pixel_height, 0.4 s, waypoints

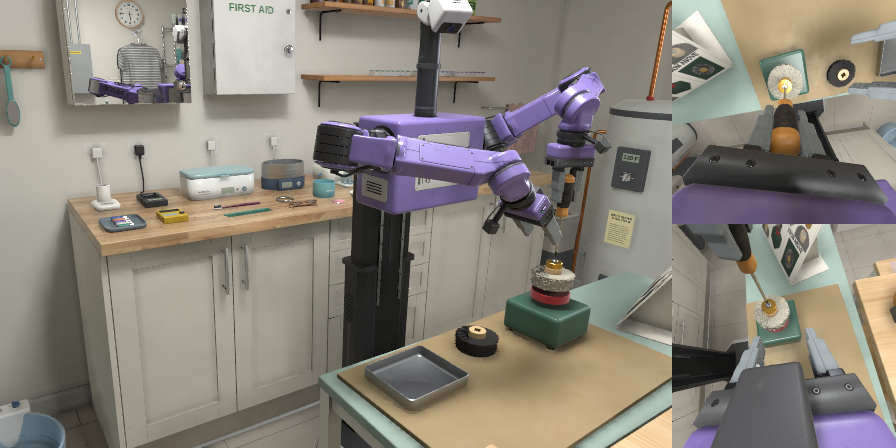R 462 349 1133, 58 71 40, 56 0 -83, 60. L 544 288 1231, 2 100 1, -98 2 -20, 31. Base. Camera 657, 1 29 96, 100 -2 0

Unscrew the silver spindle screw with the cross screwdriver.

R540232307 L564195368500601501491 B500500500
